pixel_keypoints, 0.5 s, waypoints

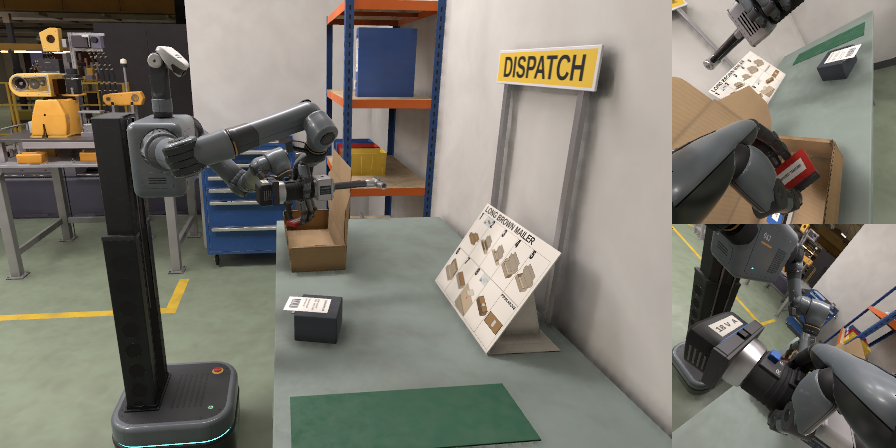R -95 -92 1403, -2 95 32, -37 -30 88, 43, tips 17 20 123, 27 79 124, 6 80 125, -16 88 121. L -132 -18 1668, -1 95 31, -82 -18 54, 40, tips 17 -16 124, 26 -72 125, 6 -72 125, -15 -72 121. Base. Camera 1522, 1 -95 -31

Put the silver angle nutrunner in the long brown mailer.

R465388500468451504463446495t502530491i500483497m500489498r500495500 L480446524474494513486494534t501482497i500509498m500505499r500502499 B500500500
